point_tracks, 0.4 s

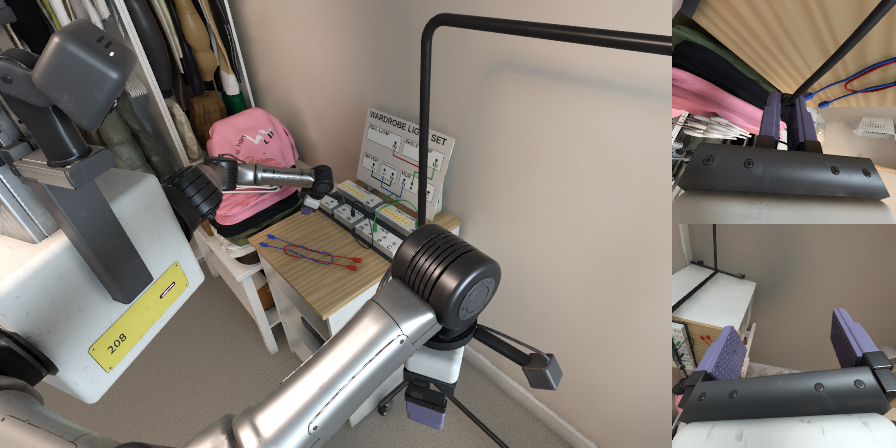R 119 179 461, 12 77 63, -40 62 -68, 94. L -109 -57 1416, -37 53 76, -17 77 -62, 12. Base. Camera 937, -12 -77 -63
0: (440.0, 309.8, 0.386)
1: (444.4, 334.2, 0.500)
2: (423.3, 418.7, 0.422)
10: (316.3, 188.0, 1.324)
11: (304.4, 210.8, 1.406)
12: (306.2, 204.3, 1.426)
base: (0.000, 0.000, 0.000)

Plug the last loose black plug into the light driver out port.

0: (440.2, 309.2, 0.386)
1: (444.5, 333.7, 0.500)
2: (423.5, 418.1, 0.422)
10: (313.3, 178.6, 1.334)
11: (309.7, 203.1, 1.422)
12: (309.7, 199.0, 1.434)
